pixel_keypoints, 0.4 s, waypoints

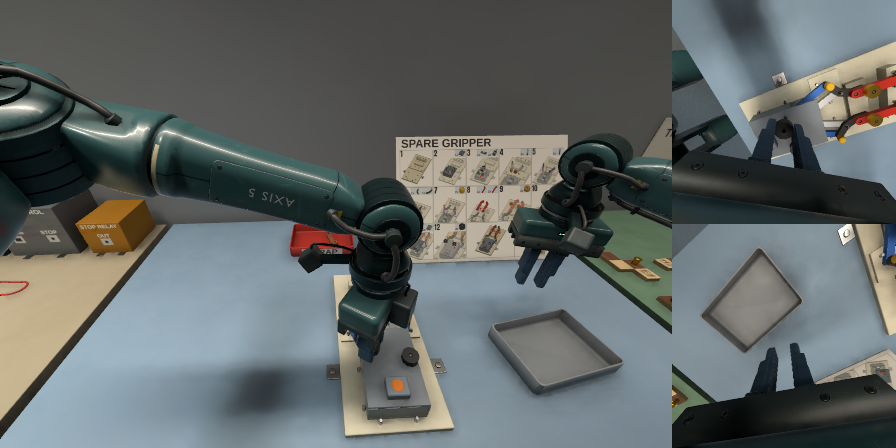R 336 92 469, 0 84 55, -96 -15 23, 19. L 50 167 384, 0 84 54, 52 -46 72, 23. Base. Camera 443, 0 -84 -54

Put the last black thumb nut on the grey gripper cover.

R723490502705581500680575500 L543580504537664485535682524 B500500500
